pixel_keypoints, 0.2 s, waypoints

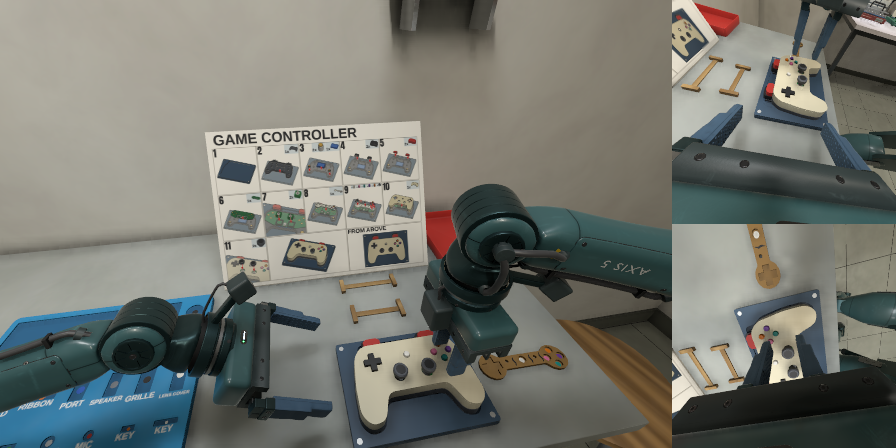R 150 170 398, 3 81 58, 17 57 -80, 33. L -29 185 403, 85 33 41, 16 57 -80, 110. Base. Head 0 36. Camera 448, 0 -81 -58

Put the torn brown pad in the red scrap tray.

R653591527627651528649708521 L389681500 B500500500
